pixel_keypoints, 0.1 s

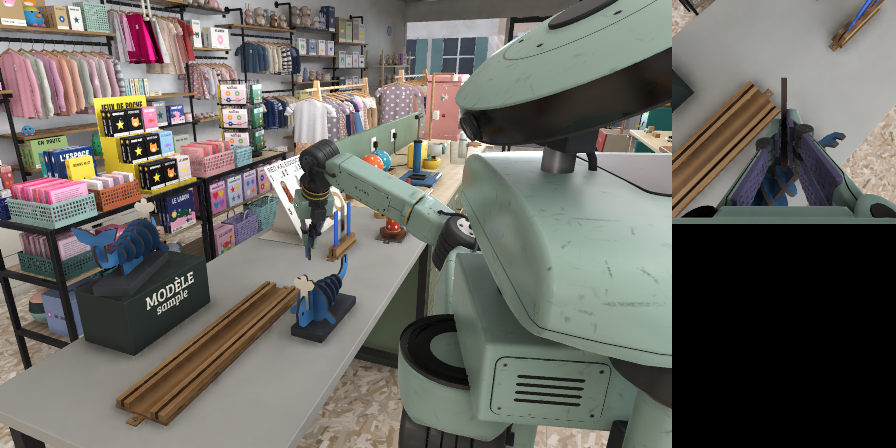R -69 38 1142, -14 73 67, 93 -13 34, 6. Base. Camera 586, -1 -94 -33

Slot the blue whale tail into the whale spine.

R490462503478518499485516499
